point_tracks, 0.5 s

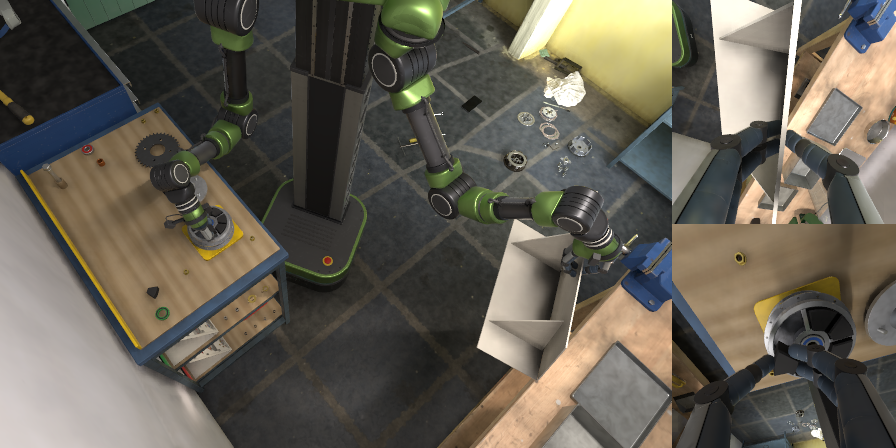R -381 15 1307, 4 36 93, -47 -82 33, 17, tips 0 -18 145, 12 13 146, -12 20 146. L 576 108 1042, 14 52 84, 90 28 -32, 0, tips 0 6 145, 12 -8 146, -12 -8 146. Base. Camera 2176, 7 -44 -89
0: (193.3, 212.6, 1.195)
1: (209.5, 233.1, 1.301)
2: (204.8, 222.8, 1.313)
3: (0.000, -0.018, 0.145)
4: (0.012, 0.013, 0.146)
5: (-0.012, 0.020, 0.146)
10: (596.3, 244.3, 0.940)
11: (582.4, 269.9, 1.038)
12: (573.3, 267.3, 1.045)
13: (0.000, 0.006, 0.145)
14: (0.012, -0.008, 0.146)
15: (-0.012, -0.008, 0.146)
base: (0.000, 0.000, 0.000)

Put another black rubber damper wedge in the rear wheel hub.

0: (193.2, 215.2, 1.206)
1: (208.1, 233.2, 1.314)
2: (204.9, 227.3, 1.321)
3: (0.000, -0.007, 0.142)
4: (0.012, 0.010, 0.144)
5: (-0.012, 0.004, 0.140)
10: (596.5, 243.9, 0.940)
11: (582.5, 269.6, 1.038)
12: (573.4, 267.0, 1.044)
13: (0.000, -0.016, 0.132)
14: (0.012, 0.012, 0.136)
15: (-0.012, 0.013, 0.134)
